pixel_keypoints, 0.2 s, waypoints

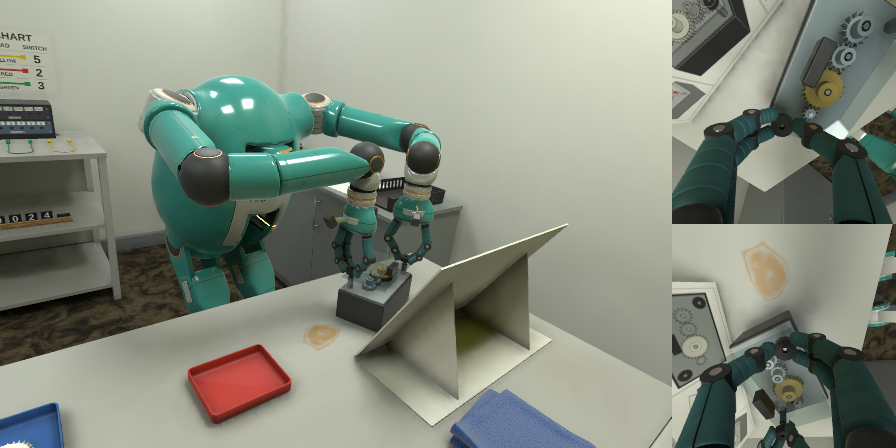R 35 95 876, -10 93 34, -61 -33 72, 15, tips 0 -17 145, 12 14 145, -12 16 146. L 164 75 961, -10 93 36, -98 -16 12, 15, tips 0 16 145, 12 -14 146, -12 -17 146. Base. Camera 519, 9 -93 -35

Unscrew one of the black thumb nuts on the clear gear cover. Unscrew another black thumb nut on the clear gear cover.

R522485502520564514511561492t500513495i500493498m500490497 L576474499563546493571545505t500488495i500509497m500511496
